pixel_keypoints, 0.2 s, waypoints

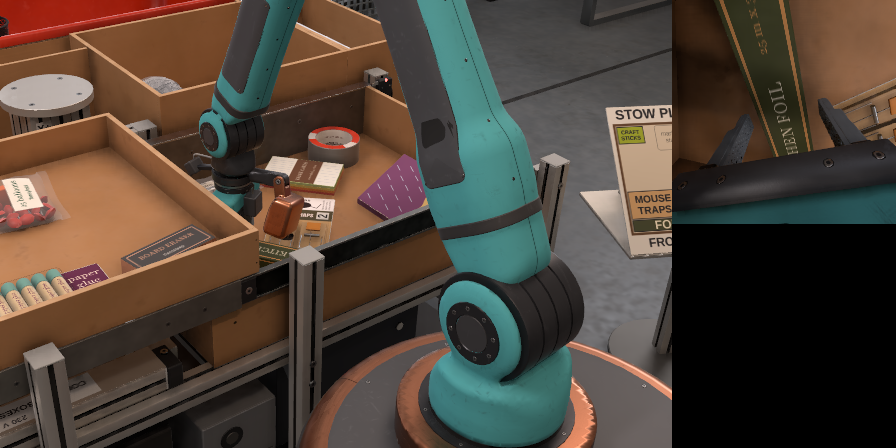R -172 40 1573, -2 86 52, 33 -48 81, 79. Base. Camera 891, 3 -86 -52

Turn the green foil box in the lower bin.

R398452505 B500500500
